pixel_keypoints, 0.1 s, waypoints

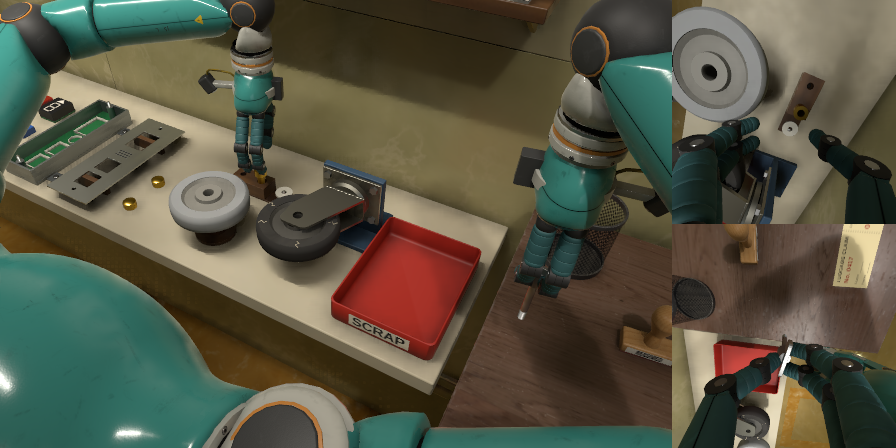R 199 44 534, -1 72 70, -32 66 -68, 2, tips 0 -11 145, 12 12 146, -12 4 145. L -122 -116 872, -2 75 67, 18 -65 74, 54, tips 0 36 146, 12 -34 147, -12 -35 147. Base. Camera 624, 1 -73 -69

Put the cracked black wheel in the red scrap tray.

R735423501698555498697574504t500515493i500487494m500490495 L423296453438370479418435434t500527500i500473500m500473500 B501500500
